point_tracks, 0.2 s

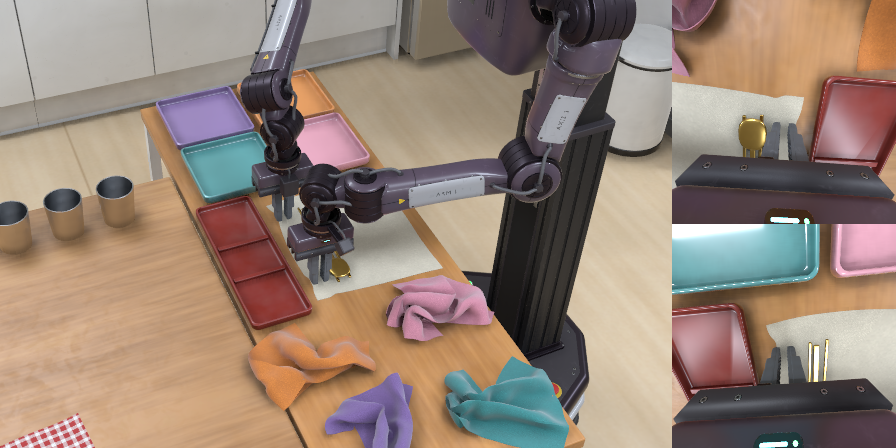R -104 -22 2006, -3 75 66, 92 -24 31, 9. L -31 94 1879, -4 75 67, -92 24 -32, 10. Base. Camera 1339, 3 -74 -67
0: (281.7, 163.9, 1.926)
1: (275.1, 213.6, 2.001)
2: (289.0, 210.0, 2.010)
10: (319.9, 225.7, 1.799)
11: (310.5, 276.1, 1.874)
12: (325.8, 272.0, 1.884)
base: (0.000, 0.000, 0.000)

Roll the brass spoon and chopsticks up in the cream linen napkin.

0: (282.6, 164.5, 1.929)
1: (277.3, 213.8, 2.005)
2: (289.8, 210.5, 2.013)
10: (321.2, 227.0, 1.802)
11: (313.2, 277.1, 1.878)
12: (326.9, 273.2, 1.886)
